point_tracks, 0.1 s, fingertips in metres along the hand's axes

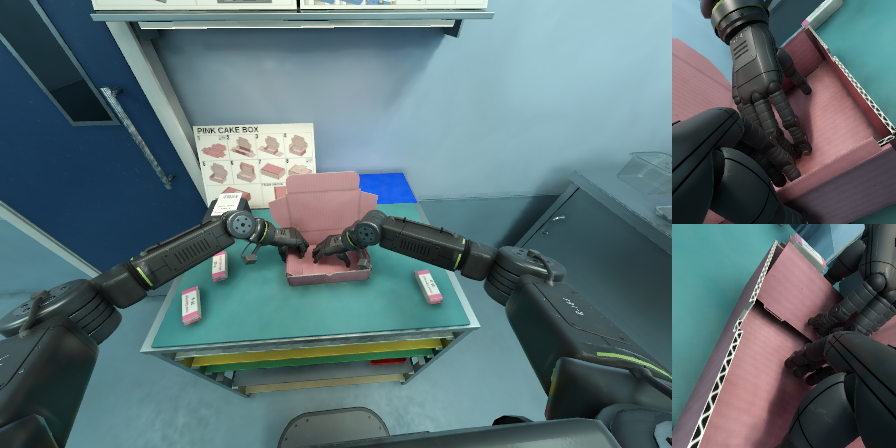R -12 116 676, -1 64 77, -98 -14 10, 81, tips 13 -9 103, 18 90 104, 4 90 105, -10 90 102, -24 88 86. L -114 93 659, 13 65 75, -95 31 -10, 32, tips 13 -5 106, 18 -47 104, 3 -52 104, -11 -48 103, -23 -49 92. Base. Head -5 46. Camera 1452, 0 -69 -72
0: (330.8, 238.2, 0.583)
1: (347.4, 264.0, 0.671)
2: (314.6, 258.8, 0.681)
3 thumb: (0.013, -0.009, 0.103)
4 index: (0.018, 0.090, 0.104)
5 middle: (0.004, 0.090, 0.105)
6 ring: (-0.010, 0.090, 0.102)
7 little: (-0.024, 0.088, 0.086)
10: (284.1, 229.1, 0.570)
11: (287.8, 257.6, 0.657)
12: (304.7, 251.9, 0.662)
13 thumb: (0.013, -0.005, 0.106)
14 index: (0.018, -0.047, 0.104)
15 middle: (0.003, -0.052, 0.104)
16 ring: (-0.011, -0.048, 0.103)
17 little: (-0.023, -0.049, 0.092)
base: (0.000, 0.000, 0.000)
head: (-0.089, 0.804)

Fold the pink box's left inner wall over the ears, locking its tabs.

0: (330.8, 241.1, 0.592)
1: (346.3, 266.2, 0.679)
2: (316.6, 261.7, 0.689)
3 thumb: (0.016, -0.006, 0.103)
4 index: (0.018, 0.090, 0.105)
5 middle: (0.004, 0.088, 0.106)
6 ring: (-0.011, 0.089, 0.102)
10: (285.2, 228.0, 0.575)
11: (285.2, 256.8, 0.659)
12: (300.8, 252.6, 0.668)
13 thumb: (0.013, -0.008, 0.106)
14 index: (0.018, -0.045, 0.104)
15 middle: (0.003, -0.051, 0.104)
16 ring: (-0.010, -0.046, 0.102)
17 little: (-0.023, -0.050, 0.092)
head: (-0.092, 0.803)
